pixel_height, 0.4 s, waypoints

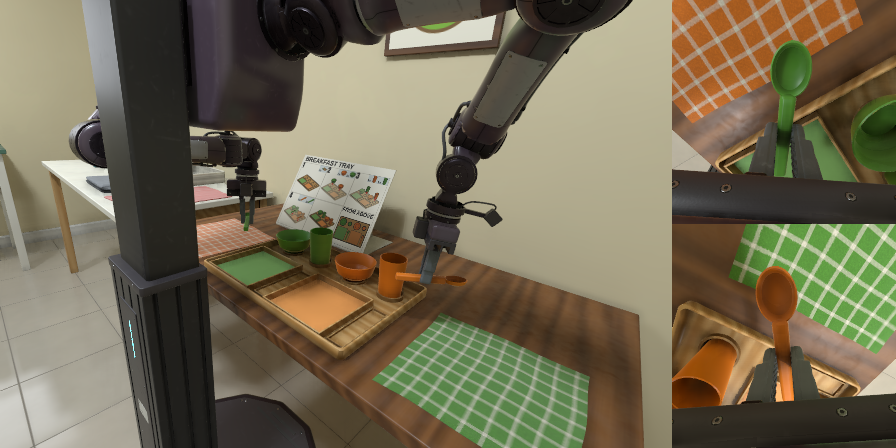R 199 288 584, -11 99 1, -13 0 -99, 13. L -250 312 937, 1 99 -10, 98 1 18, 13. Base. Camera 415, 2 31 95, 100 -7 0

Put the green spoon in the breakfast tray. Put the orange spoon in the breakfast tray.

R399284114500450502487 L258232099497550500487 B500500500
